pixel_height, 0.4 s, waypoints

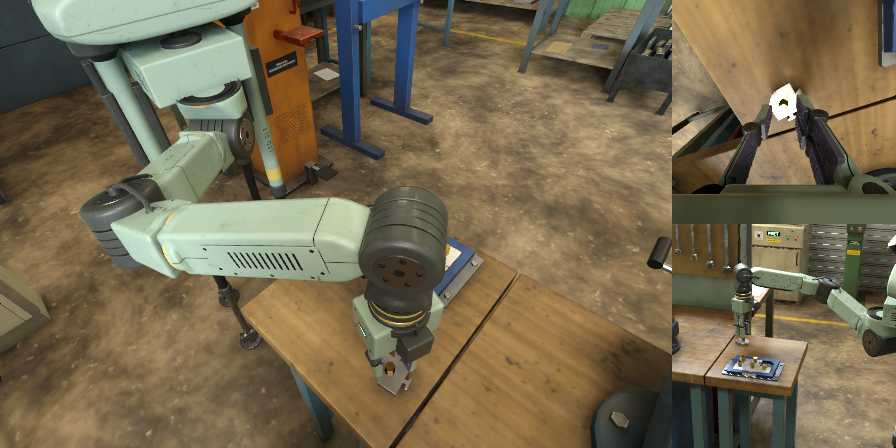R 43 465 191, 0 100 1, 91 0 42, 30. Base. Camera 523, -5 72 69, 100 7 0

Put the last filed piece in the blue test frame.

R389366033500500500500 B500500500
